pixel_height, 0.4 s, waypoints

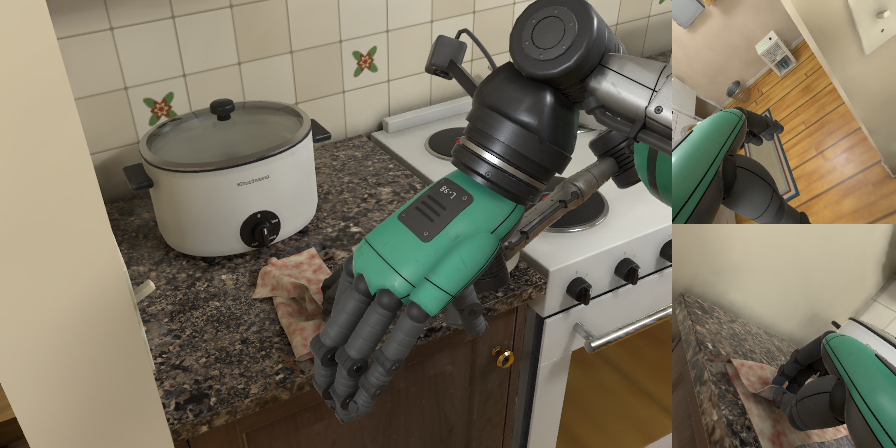R -35 636 740, -56 82 11, -81 -57 14, 0, tips 17 48 120, 21 61 126, 4 55 124, -12 53 122, -28 55 109. L 28 337 354, 0 100 0, 90 0 44, 96, tips 15 12 123, 21 -106 124, 4 -106 125, -13 -107 122, -28 -104 102. Camera 669, -3 54 84, 100 6 0

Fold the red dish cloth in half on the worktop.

R344315034495501470524t498480504i500503499m500509501r500511500l500511500 L404349332
